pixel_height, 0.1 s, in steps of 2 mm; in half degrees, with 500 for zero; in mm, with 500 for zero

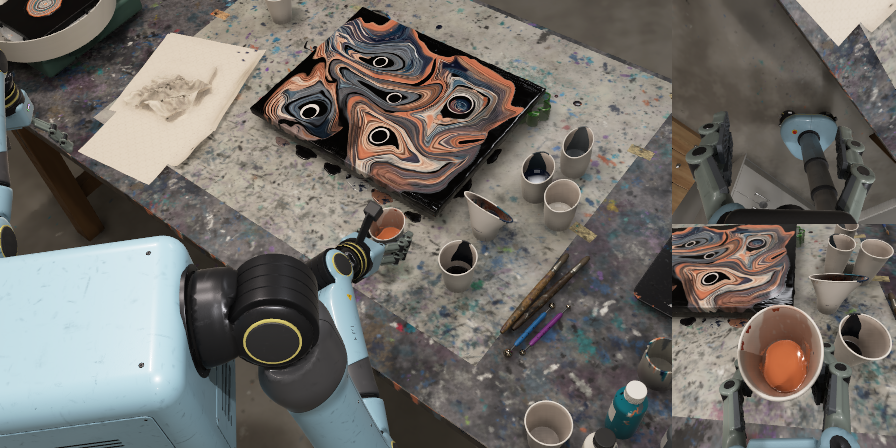R -33 1207 839, 45 57 69, 82 4 -57, 49. L -692 1079 991, 0 100 0, 100 0 9, 104. Camera 2124, -9 81 58, 99 11 0

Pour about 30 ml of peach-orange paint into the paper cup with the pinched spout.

R384241450500480500496 L037154523
